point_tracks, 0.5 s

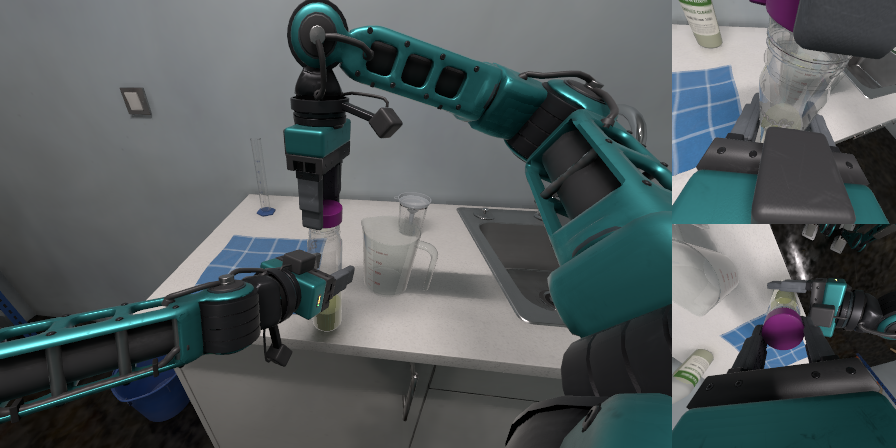R -21 -20 396, -1 86 51, -37 47 -80, 51. L -9 76 466, 50 -10 86, 85 26 -46, 58. Camera 440, 0 -86 -51
0: (319.4, 123.9, 0.335)
1: (330.3, 199.8, 0.424)
2: (310.1, 220.6, 0.367)
10: (283.3, 288.8, 0.363)
11: (349.4, 275.2, 0.448)
12: (311.3, 259.8, 0.484)

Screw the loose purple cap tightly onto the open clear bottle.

0: (322.3, 127.0, 0.335)
1: (332.0, 203.5, 0.421)
2: (314.9, 221.9, 0.371)
10: (282.8, 288.4, 0.361)
11: (346.4, 273.5, 0.449)
12: (313.0, 259.9, 0.480)
